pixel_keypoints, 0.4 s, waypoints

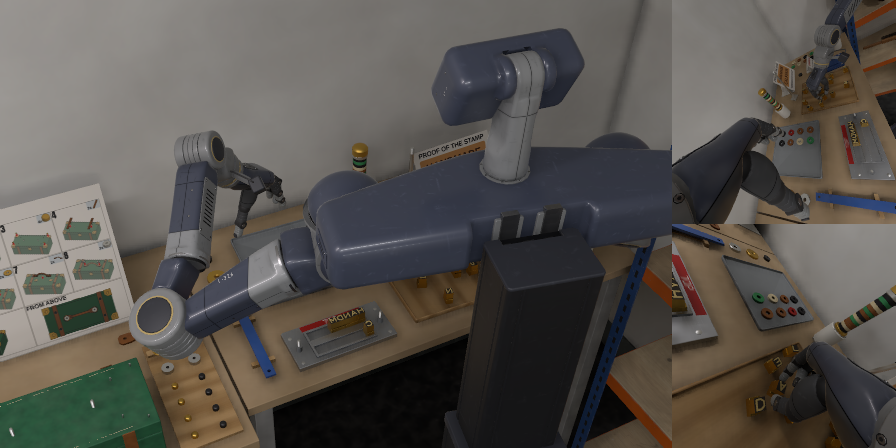R 175 90 1882, 0 75 66, -83 -37 41, 11, tips 15 28 125, 15 65 125, 6 43 74, -10 40 66, -21 39 60. L -146 -16 1594, 0 75 66, -62 52 -59, 96, tips 15 12 123, 21 -106 124, 4 -106 125, -13 -107 122, -28 -104 102. Base. Camera 2147, 0 -75 -66

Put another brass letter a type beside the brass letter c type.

R580499500580561501572555499t500508500i500494500m500500500r500501500l500500500 L419411500 B500500500
